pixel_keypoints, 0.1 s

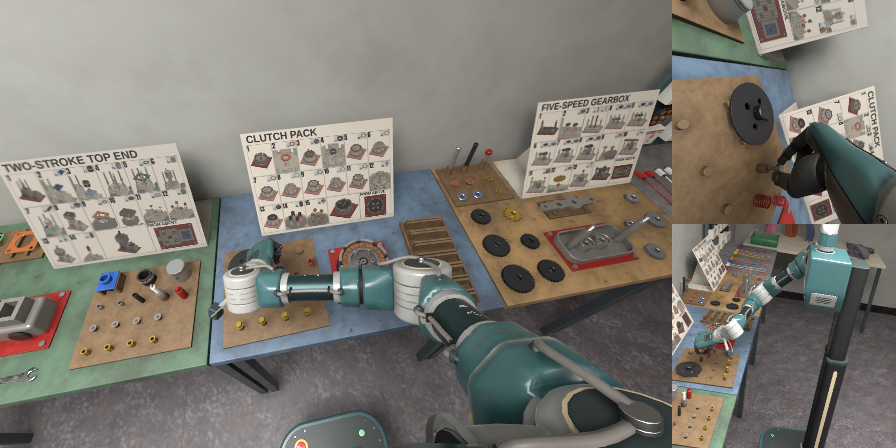R -153 108 755, 42 27 87, -50 -73 47, 2, tips 16 34 125, 16 59 126, 7 43 68, -10 42 60, -21 40 54. Base. Head -11 53. Camera 1527, 0 -60 -80

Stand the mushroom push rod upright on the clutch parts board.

R410549504442563506441558501t501505499i501494498m500500500r500500500l500500500 B500500500
